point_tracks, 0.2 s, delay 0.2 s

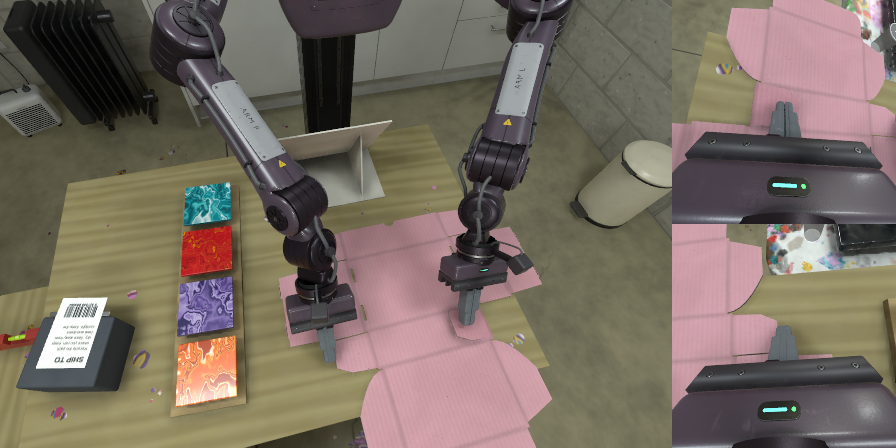R -12 230 620, 14 93 34, -97 19 -13, 0. L 242 172 646, 0 95 32, -95 10 -31, 0. Base. Camera 668, 1 -50 -86
0: (317.8, 294.5, 0.579)
1: (333.6, 351.2, 0.622)
2: (322.7, 353.9, 0.619)
10: (474.2, 256.3, 0.608)
11: (461.3, 316.9, 0.643)
12: (470.3, 314.9, 0.649)
base: (0.000, 0.000, 0.000)

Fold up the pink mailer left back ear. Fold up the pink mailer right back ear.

0: (317.9, 294.7, 0.582)
1: (333.7, 350.9, 0.625)
2: (322.6, 353.6, 0.623)
10: (470.3, 260.0, 0.624)
11: (456.7, 319.2, 0.658)
12: (467.7, 316.7, 0.665)
